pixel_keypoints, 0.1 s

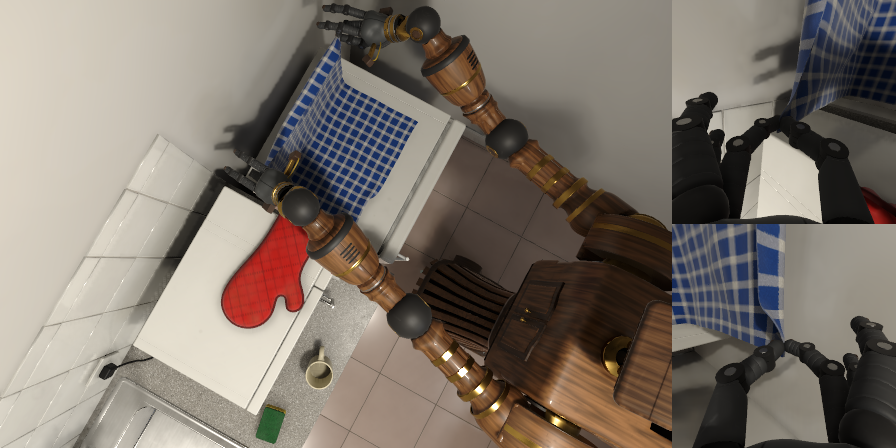R 18 -487 1072, -76 -18 63, -58 -25 -77, 0, tips 0 -9 145, 23 78 145, 0 7 147, -23 77 145. L -185 -116 1016, -49 -35 80, 70 38 60, 0, tips 0 4 144, 23 -77 145, 0 -6 148, -23 -78 145. Camera 1385, 0 -8 -100

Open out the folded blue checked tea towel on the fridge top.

R557199447518214453512204446t500532478i500500500m500454462r500501500 L449453444432433449425427449t500471480i500500500m500547460r500500500
